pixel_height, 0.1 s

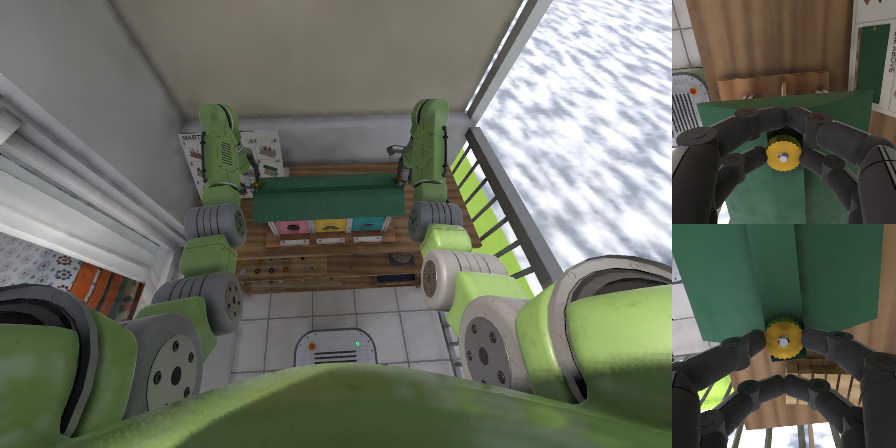R 252 627 556, -1 100 0, 6 0 100, 23, tips 18 -19 146, 18 20 146, -18 5 140, -18 -6 140. L -307 626 531, 0 100 0, 5 0 100, 0, tips 19 7 143, 18 -5 142, -18 -20 147, -18 20 147. Base. Camera 893, 0 87 50, 100 0 0

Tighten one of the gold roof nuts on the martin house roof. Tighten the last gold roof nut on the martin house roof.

R404178266500507500485t500523489i500468484m500486492r500515492 L250182268500506501500t500495498i500505498m500520492r500480492 B500500500
